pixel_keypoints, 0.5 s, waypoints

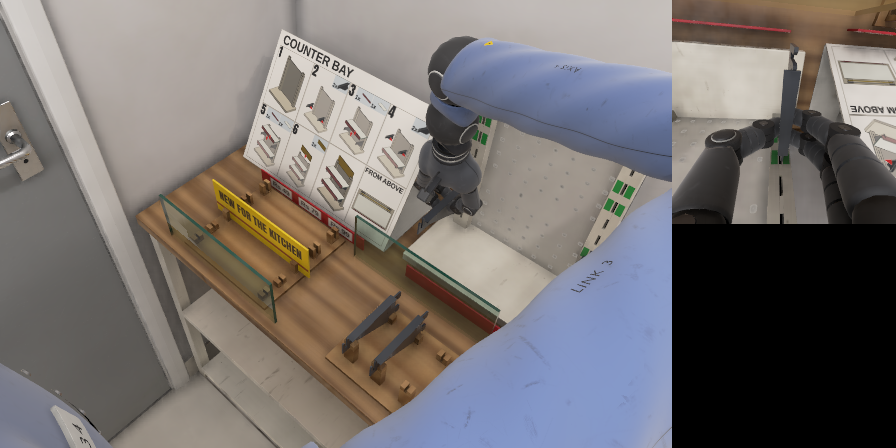R 208 -40 1099, 15 43 89, -74 -54 39, 0, tips 0 -10 176, 15 10 178, -15 10 177. Camera 934, 0 -66 -75

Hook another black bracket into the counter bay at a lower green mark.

R616412505619465505610457505t500519490i500484492m500485493
